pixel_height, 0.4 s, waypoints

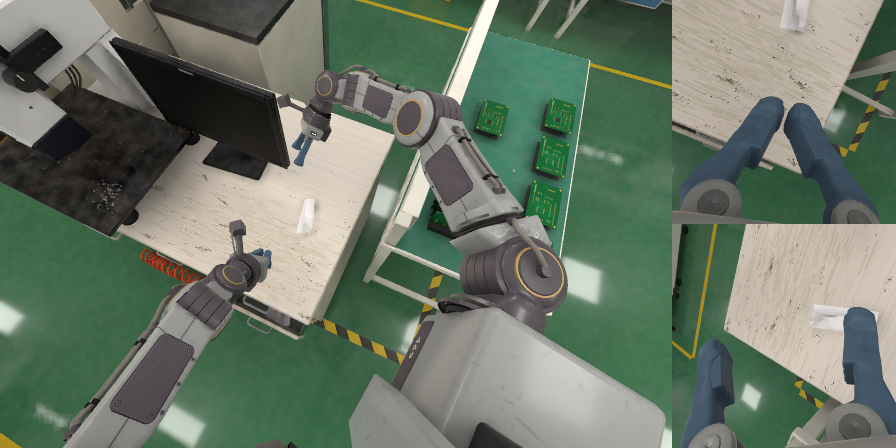R -98 579 425, -50 74 -44, -17 42 89, 72. L -168 595 155, 11 84 53, 98 0 -21, 2. Base. Camera 881, 0 93 36, 100 0 0

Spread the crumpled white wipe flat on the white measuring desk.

R297152302500500500500 L262255286500500500504 B500487473
